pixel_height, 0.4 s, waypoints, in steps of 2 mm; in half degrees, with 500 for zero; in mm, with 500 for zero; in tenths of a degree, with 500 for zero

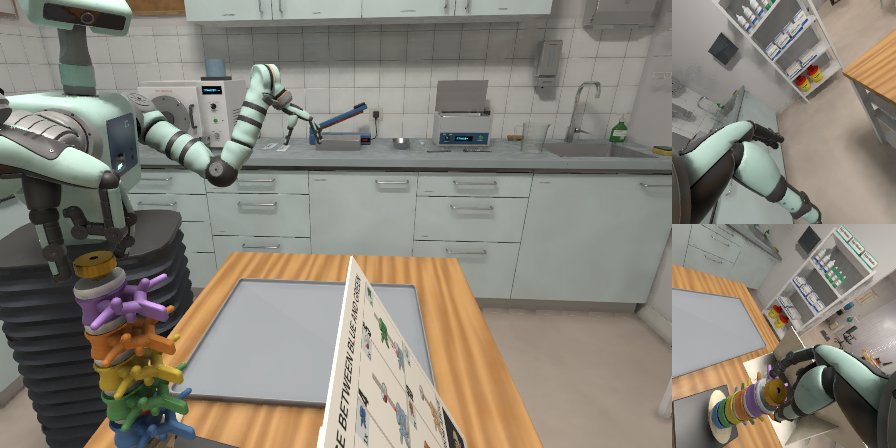R -205 143 288, 0 100 0, 97 0 26, 13, tips -3 21 105, 28 56 106, 5 38 58. L -101 196 1156, 0 100 0, -98 0 -19, 81, tips 13 10 103, 18 -89 104, 3 -90 105. Base. Camera 1305, 0 37 93, 100 1 0

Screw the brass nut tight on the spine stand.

R092256581500500500487t509511500i495488498m500500499 L302141554 B500500500
